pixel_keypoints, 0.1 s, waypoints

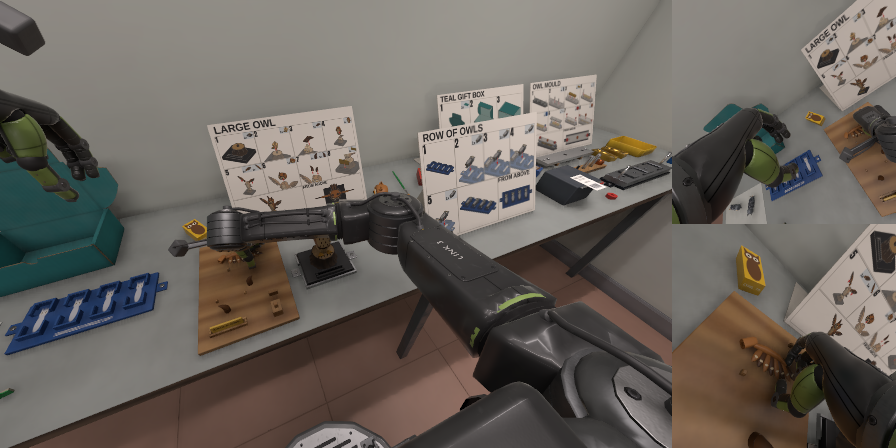R -217 87 638, 10 71 70, -27 -65 71, 13, tips 17 27 107, 18 65 107, 6 45 63, -10 42 56, -22 41 51. L -361 -60 336, 0 73 68, 37 63 -68, 41, tips 15 -19 124, 24 -75 125, 7 -75 125, -10 -40 66, -21 -39 59. Base. Camera 505, 0 -74 -68

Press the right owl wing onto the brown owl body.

R398493480417547491416538477t501504498i501495499m500500500r500501500l500500500 L163279501238443505251412496t500500500i500501500m500501500r500500500l501500500 B500500500
